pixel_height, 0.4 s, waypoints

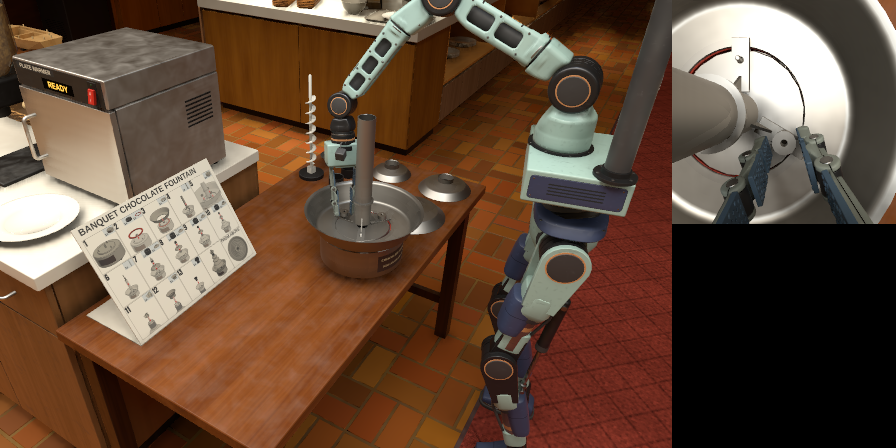R 33 782 1291, 3 97 -23, -99 -1 -17, 31. Base. Camera 923, 1 54 84, 100 -1 0

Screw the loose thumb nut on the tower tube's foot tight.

R342206141501451500500 B500500500
